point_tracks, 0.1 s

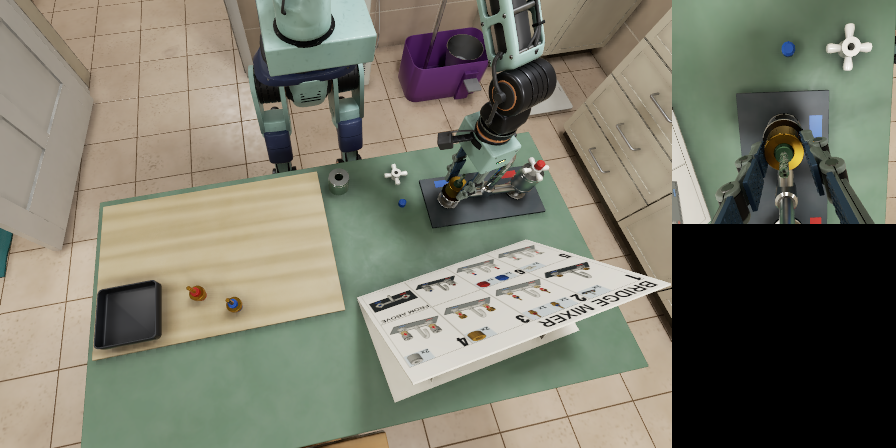R 272 -91 768, 0 39 92, -38 -85 36, 39. Base. Camera 1639, 1 -40 -92
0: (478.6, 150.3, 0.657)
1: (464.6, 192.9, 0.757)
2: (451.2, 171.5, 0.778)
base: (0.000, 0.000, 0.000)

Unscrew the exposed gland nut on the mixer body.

0: (479.2, 150.2, 0.657)
1: (463.9, 191.0, 0.759)
2: (452.5, 173.9, 0.776)
